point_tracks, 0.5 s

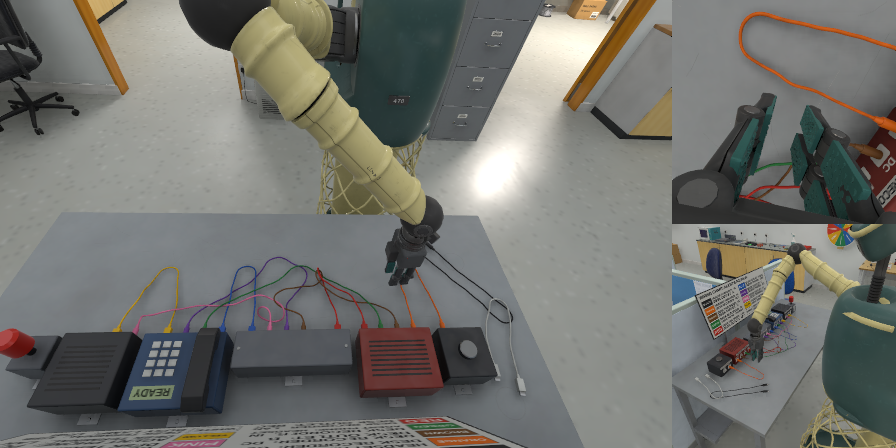R 162 132 798, -6 64 76, 15 76 -63, 27. Base. Camera 1593, 6 -64 -77
0: (407.2, 246.3, 0.707)
1: (393.8, 265.0, 0.813)
2: (398.6, 280.5, 0.784)
base: (0.000, 0.000, 0.000)

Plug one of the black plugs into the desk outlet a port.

0: (414.0, 240.2, 0.723)
1: (397.1, 260.1, 0.827)
2: (408.0, 273.3, 0.802)
